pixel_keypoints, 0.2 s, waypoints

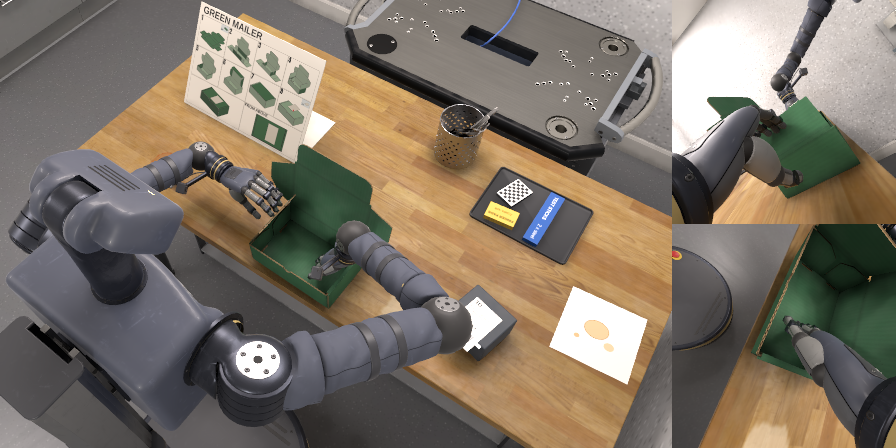R 19 150 1431, 30 75 60, -62 -32 71, 29, tips 56 104 75, 26 141 100, 4 153 102, -18 145 97, -40 123 85. L -177 -28 1482, 61 74 28, -51 10 86, 74, tips 15 -2 124, 21 -91 125, 5 -91 125, -12 -92 122, -28 -94 108. Base. Camera 2063, 0 -55 -83

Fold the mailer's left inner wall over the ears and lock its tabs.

R492540507514601504503592502t500500500i500503496m499492508r500500500l500499499 L404436496429494495443490505t500492500i500509500m500509500r500509500l501508502 B500500500
